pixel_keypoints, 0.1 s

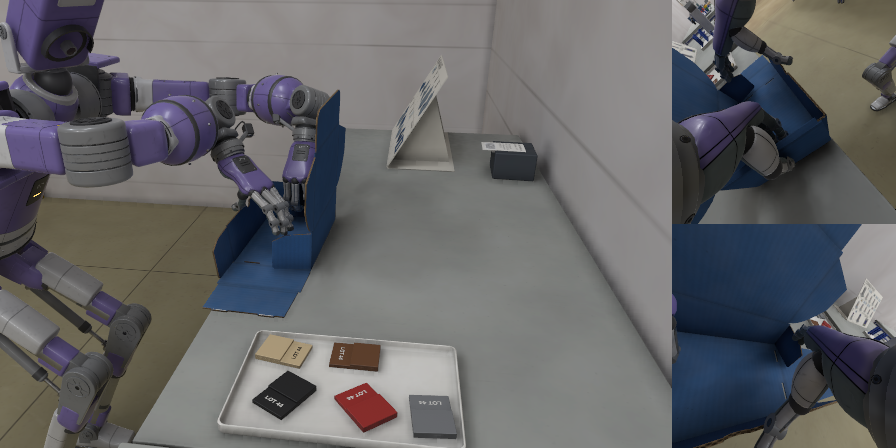R -148 -1 1096, 4 92 38, 71 24 -66, 96, tips 18 -36 106, 21 130 107, 5 131 108, -12 131 104. L -87 -48 1266, 4 82 57, 22 -56 80, 13, tips 15 -32 124, 24 -59 124, 5 -59 123, -10 -45 58. Base. Camera 1300, 1 -91 -41

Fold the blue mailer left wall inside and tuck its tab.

R418412501406490501443511501t498501501i500500500m499498502r500500500 L457392499462460494460467502t500483494i499502499m501498500r500501499
